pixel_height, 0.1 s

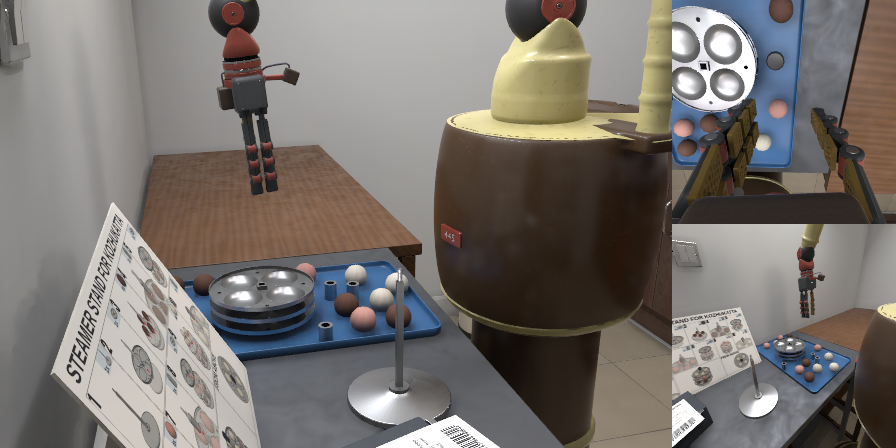R -141 279 1125, 9 100 4, -31 -1 95, 57. Camera 490, -1 31 95, 100 2 0

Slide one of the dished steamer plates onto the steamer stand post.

R254192197499503497469
